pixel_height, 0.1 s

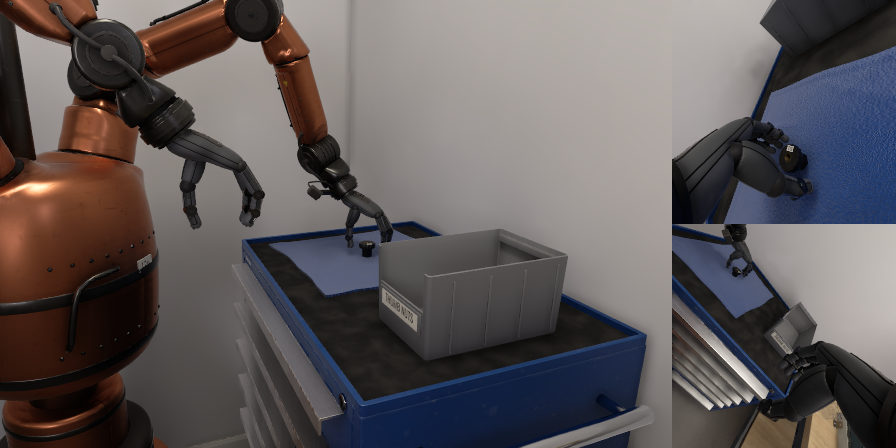R -143 162 607, 0 100 1, 93 0 36, 47, tips 12 10 104, 18 69 105, 3 69 105, -10 70 102. L 66 331 1026, 1 100 0, -97 1 23, 56, tips 12 -5 105, 18 -73 106, 3 -74 105, -10 -74 102. Camera 363, 0 27 96, 100 0 0

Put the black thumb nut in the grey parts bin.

R220217201500500500501t500500500i500500500m500500500r500500500 L366243033500500500495t500496500i500503500m500505500r500505500
